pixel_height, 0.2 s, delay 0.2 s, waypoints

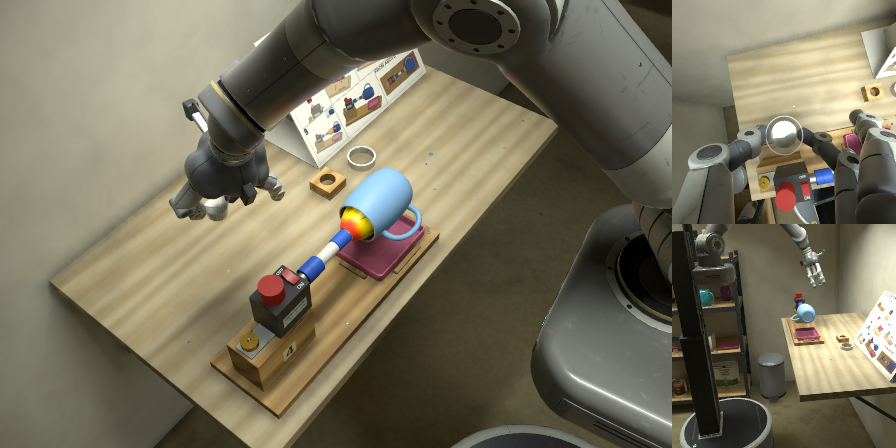R -208 769 693, -30 91 28, 80 8 60, 35, tips 0 -30 176, 30 94 177, 0 28 178, -30 95 177. Base. Camera 1056, -2 77 64, 100 3 0

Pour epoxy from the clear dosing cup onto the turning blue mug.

R259184297497535497486t500508498m500489497r500500500 B500500500
